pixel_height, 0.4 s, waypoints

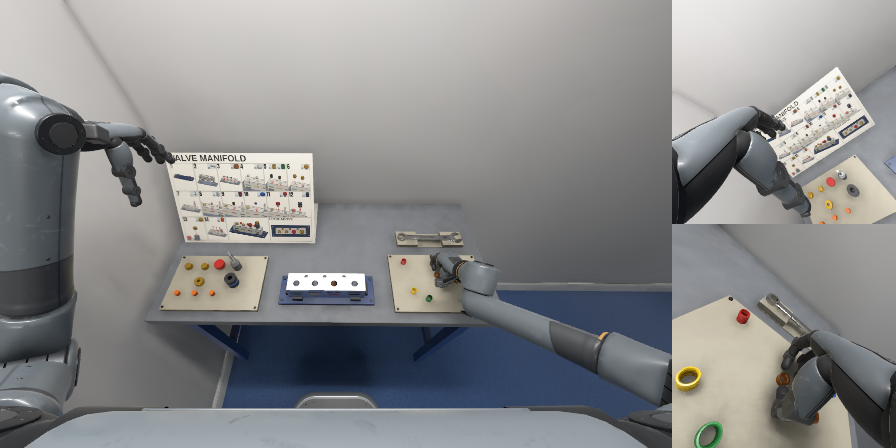R 338 752 380, 0 100 0, 0 0 100, 13, tips 17 26 107, 26 67 109, 6 44 75, -13 40 67. L -355 316 366, 0 100 0, 0 0 -100, 96, tips 17 13 122, 29 -106 123, 6 -107 125, -18 -107 121. Base. Head 0 52. Camera 752, 0 78 62, 100 0 0

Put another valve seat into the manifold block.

R437274001499501500493t500505500i500495500m500500500r500500500 L149176437 B500500500 E500500
